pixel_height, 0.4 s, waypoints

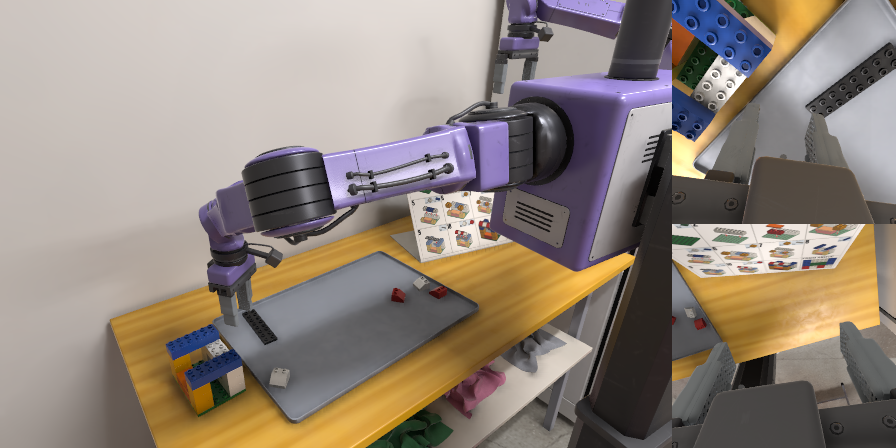R 471 165 1189, 0 100 0, 88 0 47, 94. L -206 527 705, 1 100 0, 34 0 94, 43. Base. Camera 640, -1 43 90, 100 2 0

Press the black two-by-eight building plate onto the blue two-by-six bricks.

R512086474 L253306068500572500500 B500500500
